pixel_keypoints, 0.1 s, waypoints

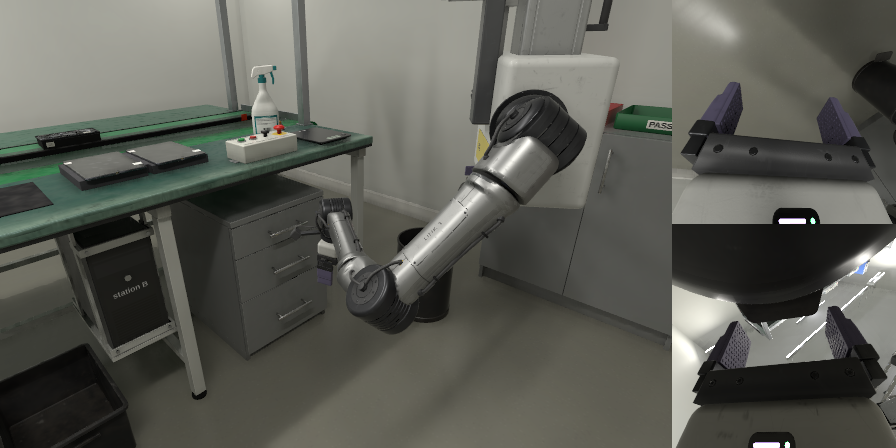R 536 -195 1638, -100 -2 6, -6 43 -90, 94. L -9 117 1103, -4 84 54, 36 -49 79, 94. Base. Camera 1156, -2 -91 -42

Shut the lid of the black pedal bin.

R661429503627422503634435503 L497508500 B500501500
